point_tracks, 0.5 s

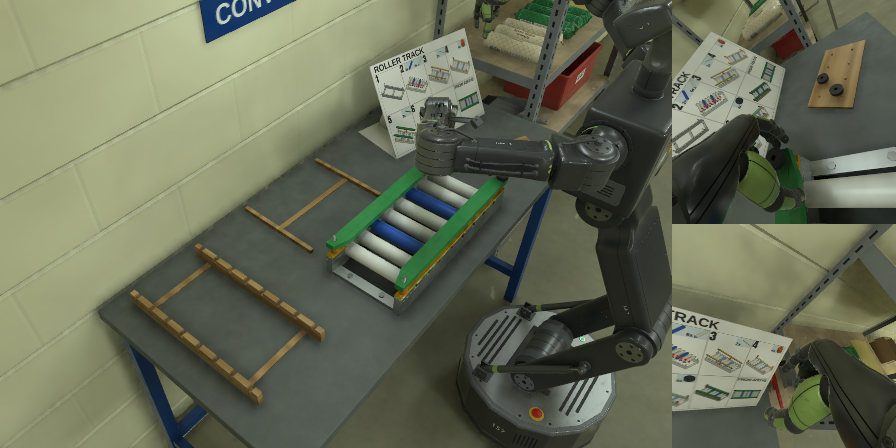R 439 -589 1759, 0 72 70, -19 -68 71, 34, tips 15 13 124, 15 81 126, 6 44 74, -10 40 66, -21 39 60. L 311 -218 1695, 0 71 70, -34 66 -67, 64, tips 15 -7 124, 24 -86 126, 6 -86 125, -10 -40 66, -22 -40 58. Base. Camera 1156, 0 -72 -70
0: (487.4, -11.6, 1.676)
1: (483.5, 32.1, 1.740)
2: (476.9, 24.1, 1.778)
3: (0.015, 0.013, 0.124)
4: (0.015, 0.081, 0.126)
5: (0.006, 0.044, 0.074)
6: (-0.010, 0.040, 0.066)
7: (-0.021, 0.039, 0.060)
10: (447.2, 113.3, 1.611)
11: (438.6, 156.5, 1.667)
12: (444.7, 140.0, 1.723)
13: (0.015, -0.007, 0.124)
14: (0.024, -0.086, 0.126)
15: (0.006, -0.086, 0.125)
16: (-0.010, -0.040, 0.066)
17: (-0.022, -0.040, 0.058)
base: (0.000, 0.000, 0.000)

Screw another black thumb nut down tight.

0: (487.9, -11.7, 1.674)
1: (483.9, 32.0, 1.738)
2: (477.4, 24.0, 1.777)
4: (0.015, 0.080, 0.126)
6: (-0.010, 0.040, 0.065)
10: (435.8, 119.5, 1.590)
11: (427.5, 163.1, 1.646)
12: (434.0, 146.3, 1.702)
13: (0.016, -0.007, 0.124)
15: (0.006, -0.085, 0.125)
17: (-0.022, -0.040, 0.059)
